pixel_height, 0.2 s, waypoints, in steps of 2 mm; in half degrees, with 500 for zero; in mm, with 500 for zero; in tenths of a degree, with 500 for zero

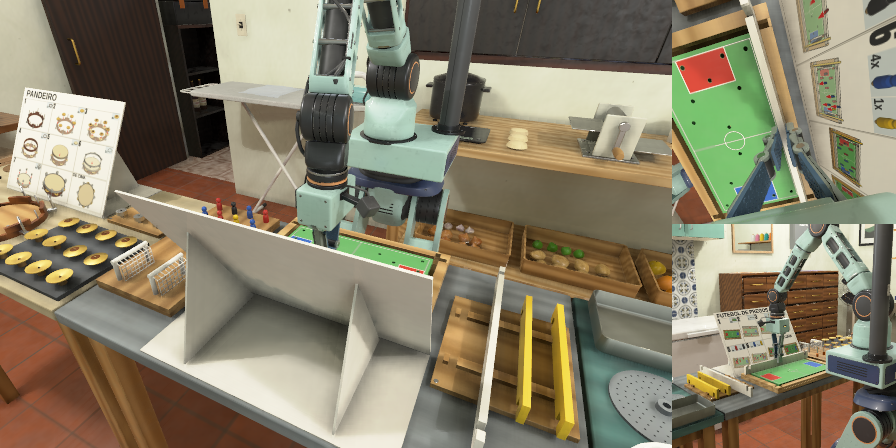R -12 415 530, -1 100 0, -43 0 -90, 9. Base. Camera 1296, 1 50 86, 100 -1 0

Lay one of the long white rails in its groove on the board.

R326274440500500500491 B500500500
